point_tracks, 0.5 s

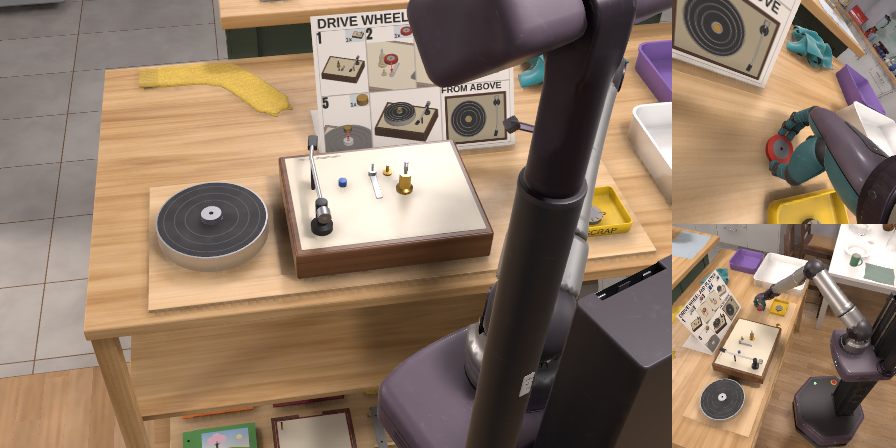R 430 -101 1681, 0 72 69, 30 -66 69, 41, tips 16 20 124, 23 76 125, 6 76 125, -10 40 61, -21 40 55. Base. Camera 1112, 0 -72 -69
0: (557.5, 126.2, 1.598)
1: (544.6, 182.9, 1.660)
2: (548.1, 164.5, 1.702)
3: (0.016, 0.020, 0.124)
4: (0.023, 0.076, 0.125)
5: (0.006, 0.076, 0.125)
6: (-0.010, 0.040, 0.061)
7: (-0.021, 0.040, 0.055)
base: (0.000, 0.000, 0.000)

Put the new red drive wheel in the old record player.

0: (558.3, 120.6, 1.589)
1: (545.7, 176.0, 1.655)
2: (548.5, 161.3, 1.689)
3: (0.014, 0.025, 0.123)
4: (0.024, 0.074, 0.125)
5: (0.006, 0.073, 0.124)
6: (-0.010, 0.041, 0.057)
7: (-0.021, 0.041, 0.052)
